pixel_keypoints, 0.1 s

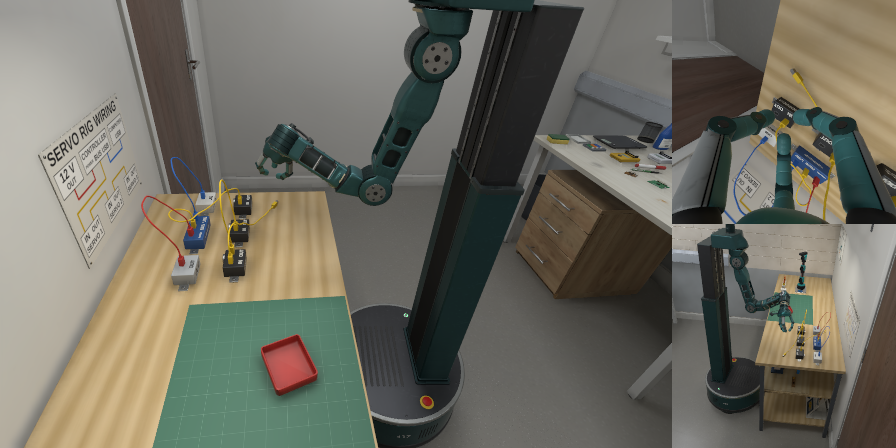R -195 -167 1134, -32 44 84, -10 87 -49, 27, tips 0 -22 152, 19 11 153, -19 11 152. Base. Camera 701, 6 -82 -57

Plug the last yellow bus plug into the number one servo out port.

R439375511437394516438417521t500500500i500500500m500499500 B500500500
